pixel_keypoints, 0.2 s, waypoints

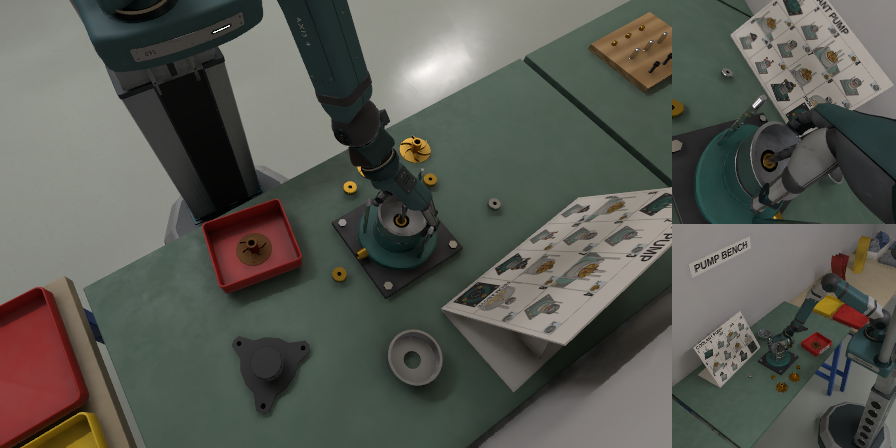R 130 -17 831, -2 47 88, 85 48 -23, 93, tips 14 -10 124, 22 99 124, 5 98 125. Base. Camera 837, 0 -45 -89

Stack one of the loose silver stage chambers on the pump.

R576434504544469502588504506t501545502i498469500m501483499
